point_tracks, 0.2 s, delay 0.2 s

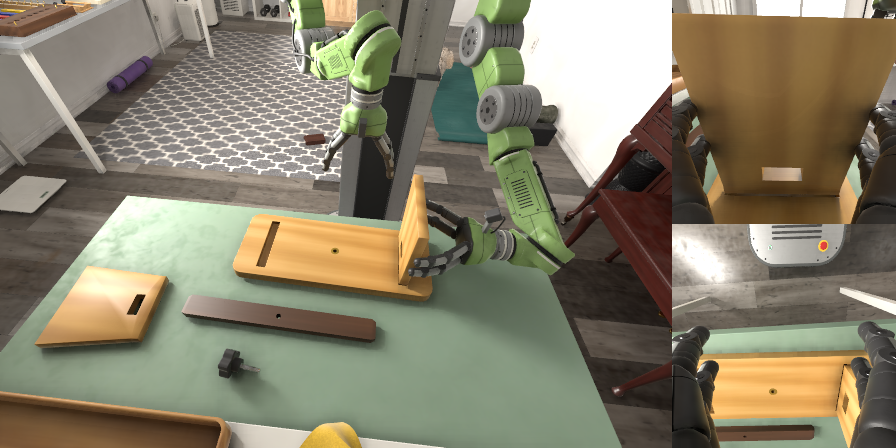R 52 -136 710, -4 67 74, 99 13 -6, 126, tips 18 -74 147, 18 74 147, -18 74 147, -18 -74 147. L 156 21 615, -99 -12 5, 12 -73 67, 126, tips 18 80 143, 18 -80 143, -18 -76 145, -18 76 145. Base. Camera 572, 4 -67 -74
0: (363.2, 115.3, 0.621)
1: (326.1, 160.1, 0.715)
2: (389.4, 167.4, 0.706)
3: (0.018, -0.074, 0.147)
4: (0.018, 0.074, 0.147)
5: (-0.018, 0.074, 0.147)
6: (-0.018, -0.074, 0.147)
10: (474.9, 241.1, 0.608)
11: (412.0, 208.1, 0.664)
12: (415.5, 263.8, 0.566)
13: (0.018, 0.080, 0.143)
14: (0.018, -0.080, 0.143)
15: (-0.018, -0.076, 0.145)
16: (-0.018, 0.076, 0.145)
base: (0.000, 0.000, 0.000)

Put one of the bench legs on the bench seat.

0: (363.2, 115.2, 0.621)
1: (326.1, 160.0, 0.715)
2: (389.4, 167.3, 0.706)
10: (474.9, 241.8, 0.610)
11: (412.2, 208.8, 0.665)
12: (415.7, 264.4, 0.567)
13: (0.018, 0.045, 0.151)
14: (0.018, -0.024, 0.151)
15: (-0.018, -0.019, 0.151)
16: (-0.018, 0.017, 0.150)
